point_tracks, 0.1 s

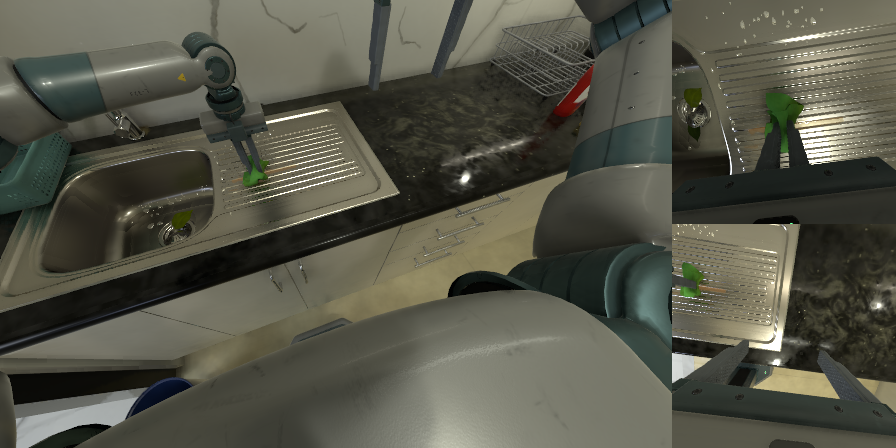R 137 -286 430, 0 53 85, 94 -29 18, 128. L -224 -153 618, 0 52 85, 94 -30 18, 12. Camera 461, 0 -53 -85
0: (428.4, -15.7, 0.328)
1: (371.0, 80.5, 0.417)
2: (439.2, 67.6, 0.443)
10: (237.6, 129.5, 0.516)
11: (259.5, 166.2, 0.621)
12: (248.1, 169.1, 0.615)

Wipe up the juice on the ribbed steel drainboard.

0: (427.9, -15.7, 0.328)
1: (370.7, 80.5, 0.417)
2: (438.9, 67.5, 0.444)
10: (225.9, 132.8, 0.514)
11: (248.7, 169.5, 0.618)
12: (239.2, 171.9, 0.614)
